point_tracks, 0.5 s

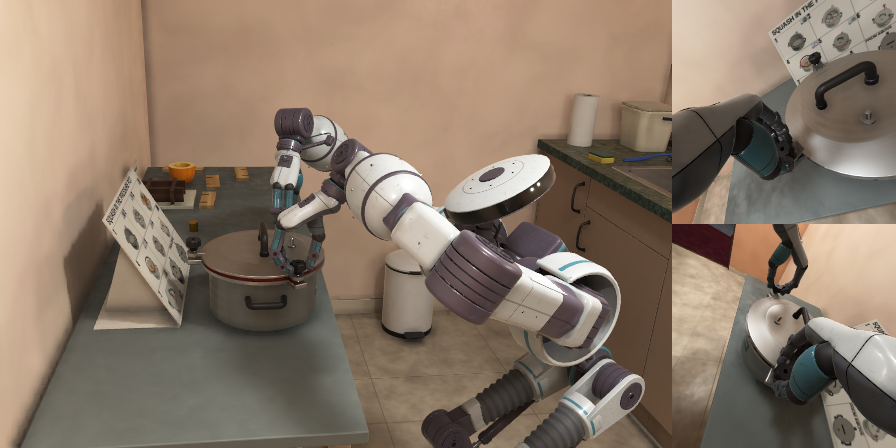R -125 -18 1730, -3 94 35, -25 33 -91, 26, tips 21 36 152, 33 82 154, 9 81 154. L -82 84 1453, -3 94 33, 96 -6 26, 25, tips 21 -35 153, 34 -79 155, 8 -81 155. Base. Camera 762, 4 -94 -34
0: (286.9, 171.5, 1.689)
1: (289.5, 213.4, 1.751)
2: (283.9, 219.1, 1.710)
3: (0.021, 0.036, 0.152)
4: (0.033, 0.082, 0.154)
5: (0.009, 0.081, 0.154)
10: (298.0, 209.2, 1.414)
11: (307.5, 260.8, 1.459)
12: (287.3, 262.4, 1.448)
13: (0.021, -0.035, 0.153)
14: (0.034, -0.079, 0.155)
15: (0.008, -0.081, 0.155)
base: (0.000, 0.000, 0.000)

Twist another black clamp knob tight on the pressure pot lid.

0: (287.3, 171.4, 1.689)
1: (292.4, 215.6, 1.735)
2: (281.3, 216.7, 1.725)
3: (0.024, 0.056, 0.146)
4: (0.033, 0.071, 0.151)
5: (0.008, 0.070, 0.150)
10: (297.5, 209.1, 1.412)
11: (302.1, 263.1, 1.445)
12: (291.6, 259.4, 1.462)
13: (0.023, -0.060, 0.145)
14: (0.032, -0.068, 0.151)
15: (0.008, -0.069, 0.150)
